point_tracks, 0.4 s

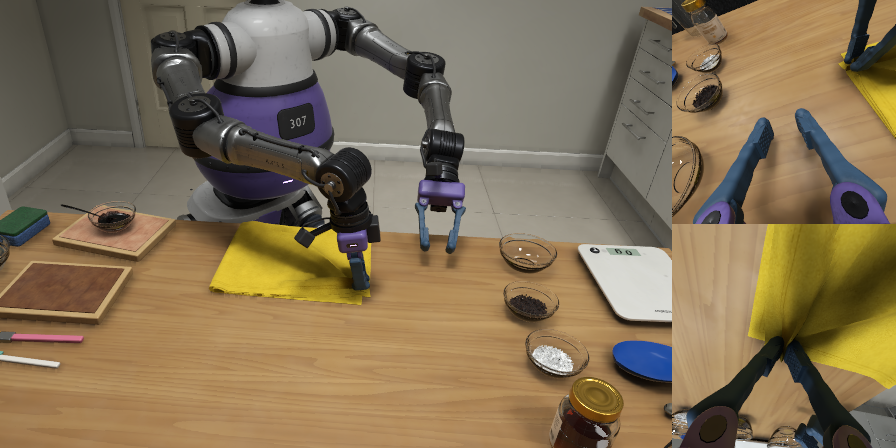R 43 99 954, 15 84 52, 4 -53 85, 3. L 191 36 1010, -13 91 -39, -99 -9 11, 30. Camera 1356, 2 -85 -53
0: (350.3, 221.7, 0.892)
1: (359.4, 282.9, 0.944)
2: (359.4, 274.8, 0.964)
10: (440.2, 185.5, 1.057)
11: (423.7, 241.0, 1.013)
12: (450.5, 243.4, 1.008)

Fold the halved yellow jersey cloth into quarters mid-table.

0: (350.2, 217.4, 0.890)
1: (359.4, 278.5, 0.944)
2: (359.4, 271.5, 0.961)
10: (440.3, 185.6, 1.057)
11: (423.8, 241.1, 1.013)
12: (450.5, 243.5, 1.008)
